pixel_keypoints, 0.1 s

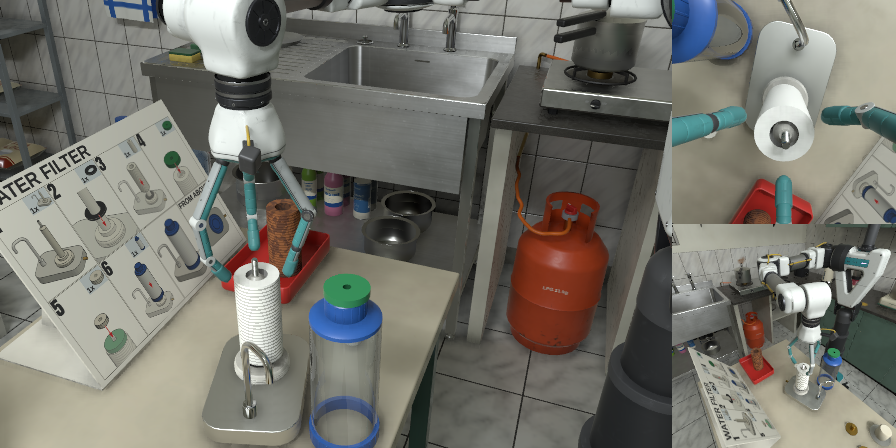R -99 45 764, 0 87 49, -94 -18 30, 71, tips 0 -43 199, 36 21 199, -36 21 199. Camera 618, 0 -87 -49

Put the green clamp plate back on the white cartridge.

R410391482453539483382517485t500498500i502501500m498501500
